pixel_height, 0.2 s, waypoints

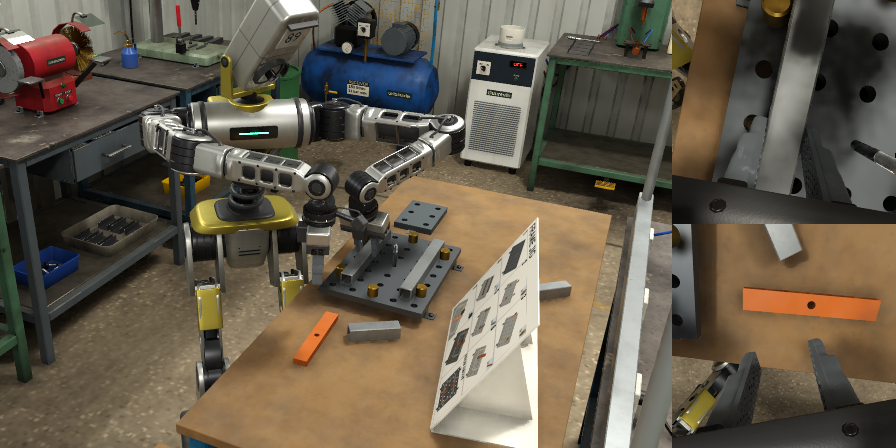R -5 770 1332, 0 100 1, -4 1 -100, 42. L 115 850 1593, 13 94 31, 92 0 -39, 30. Base. Camera 915, 2 44 90, 100 -4 0

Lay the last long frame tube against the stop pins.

R317271145500500500500 L366248065500500500512 B500500500
